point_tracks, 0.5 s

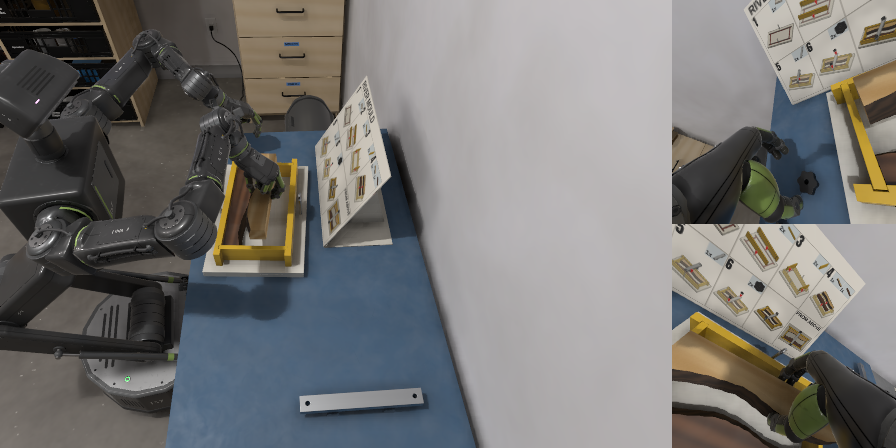R -192 -87 1134, -14 67 73, 98 18 3, 39, tips 15 18 124, 24 71 126, 6 74 125, -10 43 56, -22 42 51. L -285 -276 1336, -4 64 77, -88 34 -34, 60, tips 15 -10 124, 24 -84 125, 6 -84 125, -10 -40 66, -21 -39 59. Base. Camera 946, 4 -64 -77
0: (263.3, 154.4, 1.046)
1: (251.3, 188.0, 1.133)
2: (273.5, 192.0, 1.135)
3: (0.015, 0.018, 0.124)
4: (0.024, 0.071, 0.126)
5: (0.006, 0.074, 0.125)
6: (-0.010, 0.043, 0.056)
7: (-0.022, 0.042, 0.051)
10: (238.7, 101.6, 1.244)
11: (231.5, 138.1, 1.323)
12: (255.6, 131.1, 1.349)
13: (0.015, -0.010, 0.124)
14: (0.024, -0.084, 0.125)
15: (0.006, -0.084, 0.125)
16: (-0.010, -0.040, 0.066)
17: (-0.021, -0.039, 0.059)
base: (0.000, 0.000, 0.000)

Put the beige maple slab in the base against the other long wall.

0: (263.2, 157.2, 1.054)
1: (254.0, 190.9, 1.141)
2: (270.7, 193.9, 1.142)
3: (0.017, 0.047, 0.116)
4: (0.022, 0.055, 0.121)
5: (0.006, 0.061, 0.122)
7: (-0.022, 0.042, 0.050)
14: (0.023, -0.085, 0.125)
17: (-0.021, -0.039, 0.058)
